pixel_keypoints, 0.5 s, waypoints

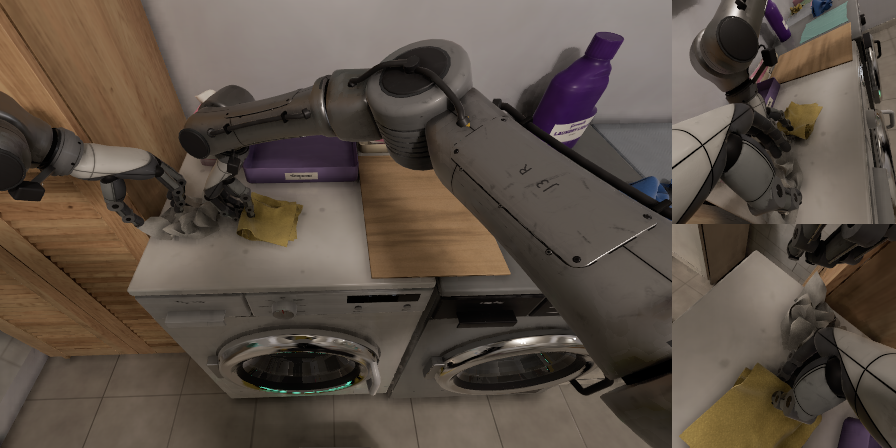R -196 -23 713, 40 60 69, -92 26 30, 3, tips 17 43 133, 24 61 135, 7 63 135, -11 61 131. L -313 -21 567, 0 65 76, -79 47 -41, 49, tips 13 -19 134, 25 -83 136, 7 -83 135, -11 -84 131. Base. Head 0 49. Camera 553, 0 -66 -76

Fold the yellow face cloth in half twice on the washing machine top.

R377424497418480498401487503t498488501i500510500m500508500r500509500 L288397500299495498341466502t500500500i500500500m500501500r500500500 B500500500
